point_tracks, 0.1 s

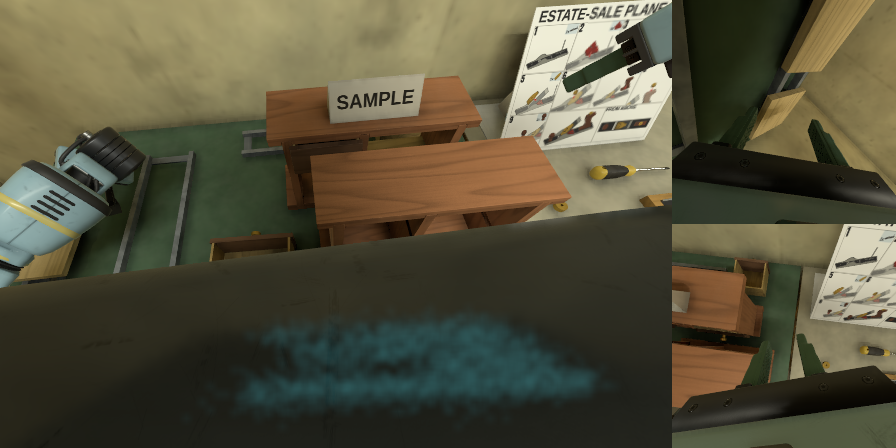R 350 -207 363, -13 -1 99, 89 -44 11, 36. L -552 -105 576, -80 7 59, -60 -6 -80, 72. Base. Head -8 62. Camera 530, 0 -46 -89
0: (727.6, 3.2, 0.244)
1: (571.7, 81.5, 0.360)
2: (603.2, 66.6, 0.366)
10: (98.6, 164.3, 0.505)
11: (53.6, 170.9, 0.539)
12: (110.6, 179.5, 0.612)
base: (0.000, 0.000, 0.000)
head: (-0.134, 1.091)

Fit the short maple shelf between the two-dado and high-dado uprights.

0: (727.7, 3.4, 0.244)
1: (571.7, 81.6, 0.360)
2: (603.2, 66.7, 0.366)
10: (114.7, 159.8, 0.531)
11: (62.5, 158.7, 0.551)
12: (114.0, 176.9, 0.627)
head: (-0.133, 1.090)
